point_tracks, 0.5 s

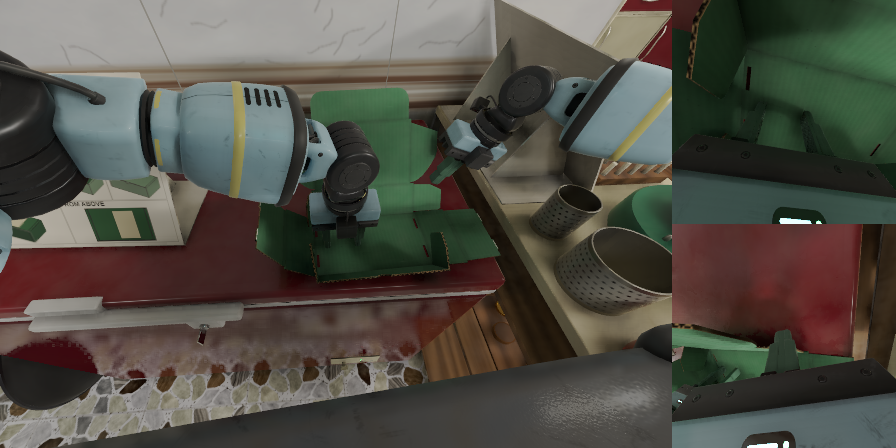R 222 -103 554, -39 49 78, 92 14 37, 0. L 13 32 501, -1 57 82, 100 -7 6, 49. Base. Head -8 52. Camera 430, 0 -62 -79
0: (481.9, 134.2, 0.460)
1: (432.4, 175.2, 0.550)
2: (439.5, 177.1, 0.558)
10: (343.5, 200.1, 0.403)
11: (358.7, 237.6, 0.503)
12: (324.2, 240.3, 0.499)
base: (0.000, 0.000, 0.000)
head: (-0.142, 0.909)

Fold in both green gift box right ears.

0: (478.9, 148.8, 0.456)
1: (429.4, 187.5, 0.546)
2: (436.6, 189.3, 0.554)
10: (343.6, 205.1, 0.411)
11: (358.8, 241.1, 0.511)
12: (324.8, 243.8, 0.508)
